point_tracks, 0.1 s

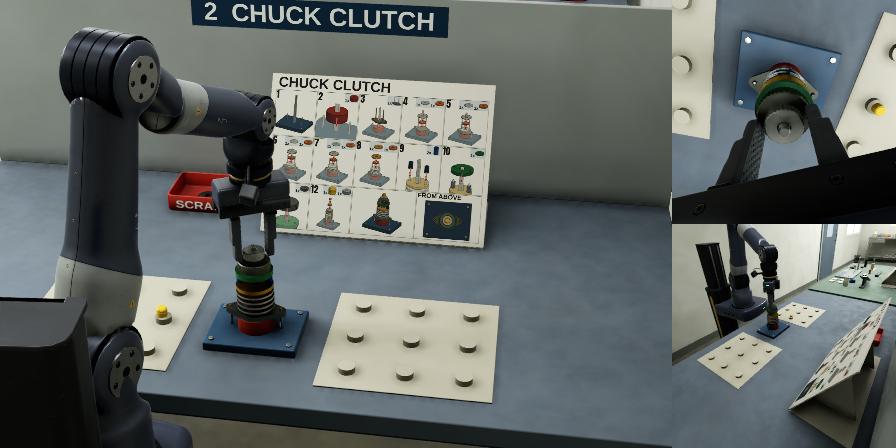R -129 39 1744, 0 88 47, -94 16 -30, 41. Base. Camera 1012, 0 -88 -47
0: (249.3, 178.7, 1.688)
1: (271.1, 244.9, 1.753)
2: (233.6, 251.5, 1.735)
base: (0.000, 0.000, 0.000)

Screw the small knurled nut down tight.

0: (249.1, 179.1, 1.688)
1: (266.3, 241.5, 1.764)
2: (237.9, 255.6, 1.725)
